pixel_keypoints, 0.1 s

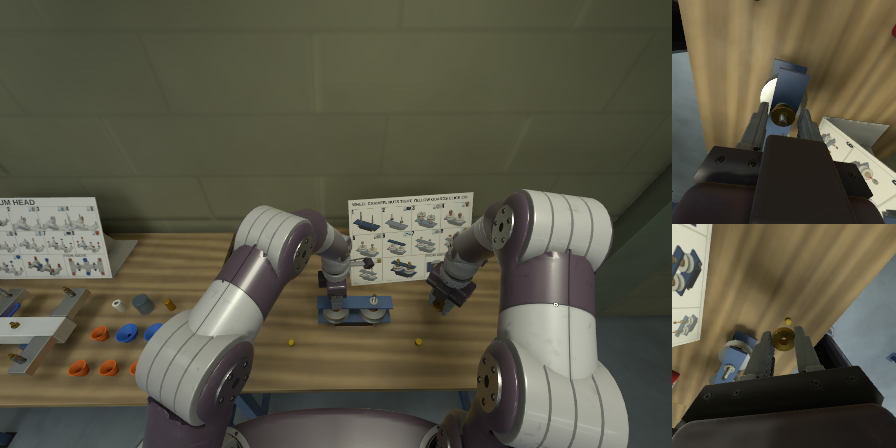R 272 211 732, 0 72 70, 66 52 -54, 30. L 0 212 800, 1 72 70, -7 -70 71, 43. Base. Camera 835, 0 -72 -70

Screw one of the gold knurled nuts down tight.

R615579500599615489605622511 L499571500498603482499613518 B500500500
